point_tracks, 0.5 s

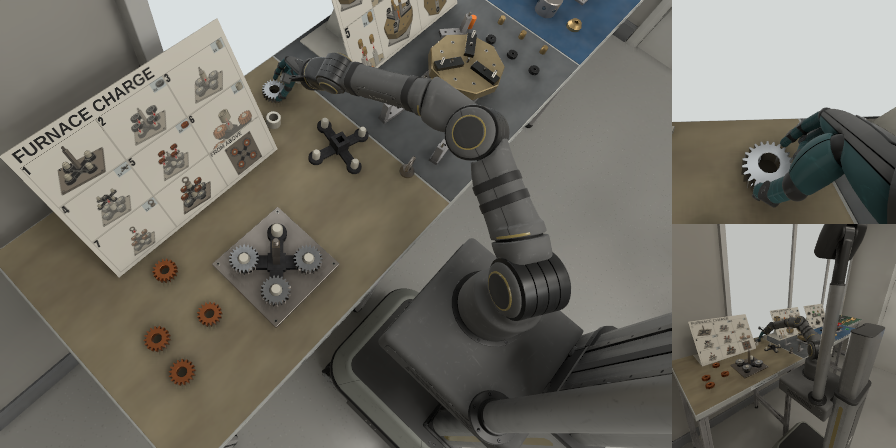R -135 -321 1102, -58 40 71, -15 -91 38, 34, tips 13 7 105, 13 70 106, 5 37 61. Base. Camera 912, 10 -40 -91
0: (304.5, 51.6, 1.017)
1: (278.2, 94.7, 1.092)
2: (275.8, 76.1, 1.113)
3: (0.013, 0.007, 0.105)
4: (0.013, 0.070, 0.106)
5: (0.005, 0.037, 0.061)
base: (0.000, 0.000, 0.000)

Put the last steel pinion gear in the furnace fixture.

0: (301.7, 55.1, 1.024)
1: (275.9, 98.5, 1.098)
2: (273.4, 78.3, 1.121)
3: (0.013, 0.003, 0.105)
4: (0.013, 0.073, 0.105)
5: (0.005, 0.037, 0.063)
